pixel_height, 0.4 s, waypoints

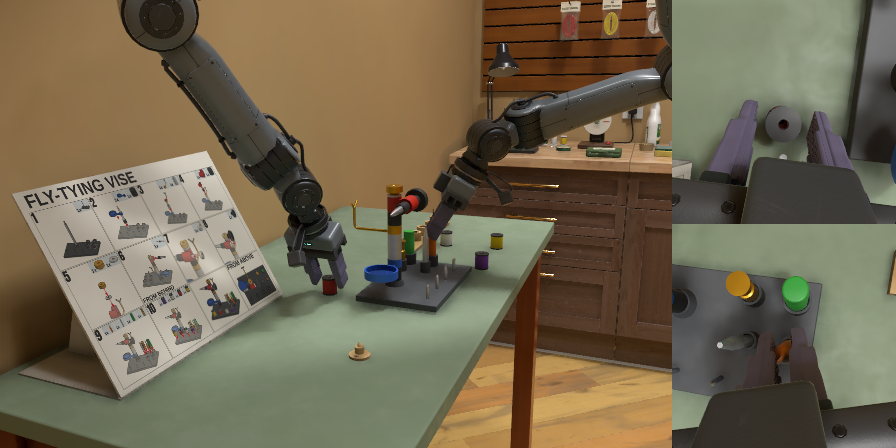R 184 338 1275, -50 87 6, 13 0 99, 14. L -24 392 1162, 22 88 41, 89 0 -46, 44. Base. Camera 424, -1 24 97, 100 3 0

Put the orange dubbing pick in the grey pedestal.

R432233079500500500495 B500500500
